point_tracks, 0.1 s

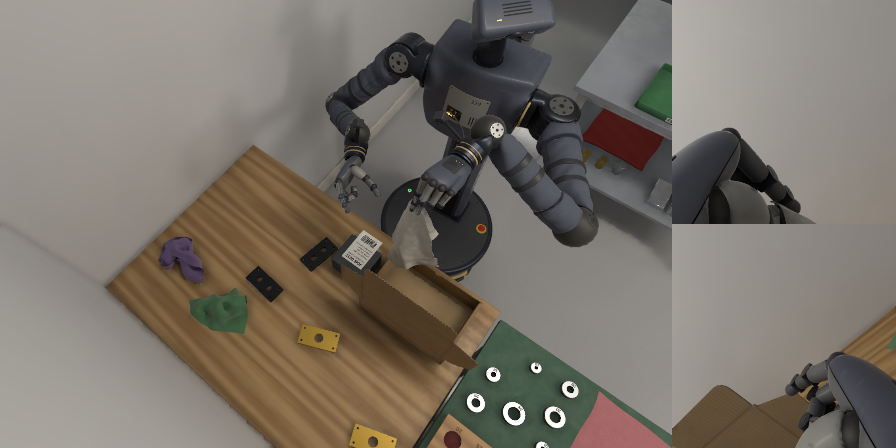R 69 -64 1217, 50 80 -33, -87 46 -18, 54, tips 15 0 125, 15 95 126, 7 44 75, -10 40 66, -21 39 60. L 170 -36 969, -45 76 47, 54 -19 82, 0, tips 5 -45 123, 18 -46 124, 6 -45 62, -10 -43 56, -22 -42 51. Base. Camera 1386, -5 -44 -89
0: (338.5, 165.6, 1.256)
1: (372.3, 193.2, 1.224)
2: (348.7, 205.7, 1.211)
3: (0.015, 0.000, 0.125)
4: (0.015, 0.095, 0.126)
5: (0.007, 0.044, 0.075)
6: (-0.010, 0.040, 0.066)
7: (-0.021, 0.039, 0.060)
10: (445.2, 160.4, 0.912)
11: (415.7, 205.5, 0.977)
12: (412.0, 207.0, 0.961)
13: (0.005, -0.045, 0.123)
14: (0.018, -0.046, 0.124)
15: (0.006, -0.045, 0.062)
16: (-0.010, -0.043, 0.056)
17: (-0.022, -0.042, 0.051)
base: (0.000, 0.000, 0.000)

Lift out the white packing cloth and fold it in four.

0: (340.6, 165.8, 1.254)
1: (372.6, 194.5, 1.220)
2: (352.9, 204.8, 1.209)
3: (0.015, 0.010, 0.125)
4: (0.015, 0.085, 0.126)
5: (0.006, 0.043, 0.075)
6: (-0.010, 0.040, 0.067)
7: (-0.022, 0.039, 0.060)
10: (443.0, 160.6, 0.914)
11: (413.8, 206.1, 0.978)
12: (411.0, 208.2, 0.960)
13: (0.016, -0.060, 0.119)
14: (0.020, -0.034, 0.119)
17: (-0.021, -0.041, 0.051)
